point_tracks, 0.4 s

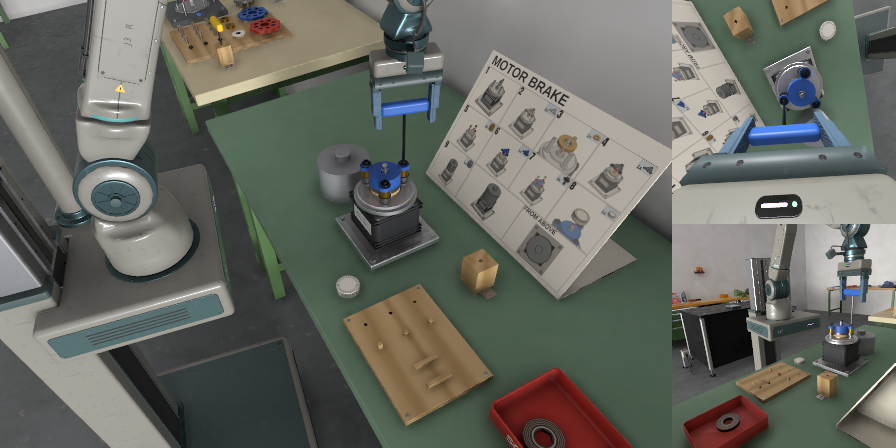R 120 -186 855, 8 71 70, -99 14 -4, 84. Base. Camera 737, -8 -71 -70
0: (405.0, 50.8, 0.772)
1: (432.8, 112.5, 0.857)
2: (374.3, 120.6, 0.854)
base: (0.000, 0.000, 0.000)

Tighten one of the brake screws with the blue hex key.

0: (405.3, 51.6, 0.772)
1: (424.2, 127.3, 0.829)
2: (384.0, 107.7, 0.883)
